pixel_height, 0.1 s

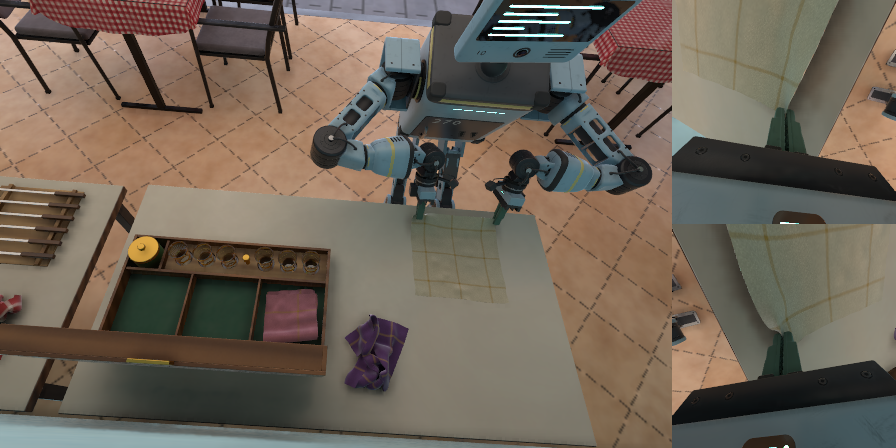R 338 981 614, 3 91 -42, -6 -42 -91, 2. L 599 981 602, -8 91 -41, 3 42 91, 2. Base. Camera 1022, 5 86 50, 100 -6 0

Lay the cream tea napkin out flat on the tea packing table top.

R417211032501500500498 L493217032501501499498 B500500500
